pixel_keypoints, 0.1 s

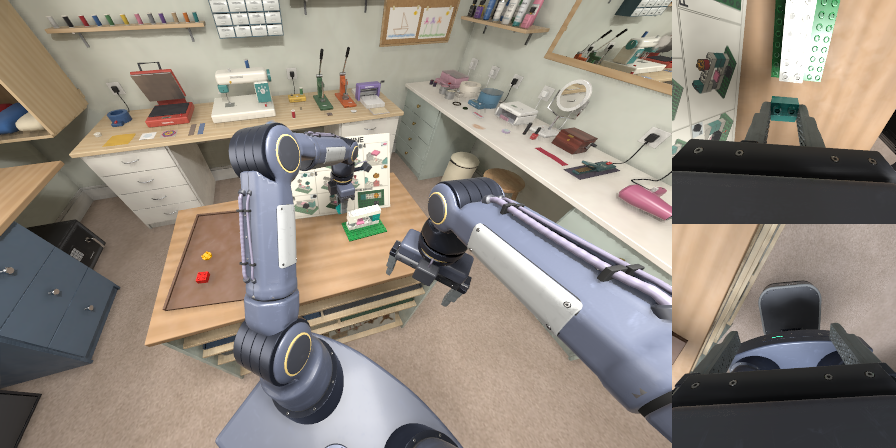R 168 123 463, 0 66 75, 82 43 -38, 110. L 20 -63 806, 0 66 75, 33 71 -62, 30. Base. Camera 691, 0 -66 -75

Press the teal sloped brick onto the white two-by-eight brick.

R599537501551564500611613500 L513431505513475516511469494 B500500500
